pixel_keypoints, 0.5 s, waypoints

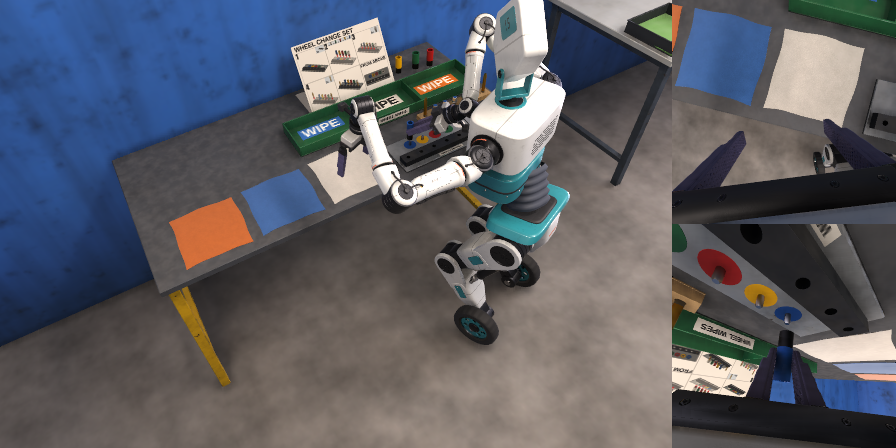R 295 -371 2078, -71 18 68, -37 73 -58, 24. L 61 -216 1826, -7 54 84, 64 -62 46, 128. Base. Camera 2264, -8 -65 -76

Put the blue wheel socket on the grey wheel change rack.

R599345503574357499573361506 L520370500530388500503424500 B500500500
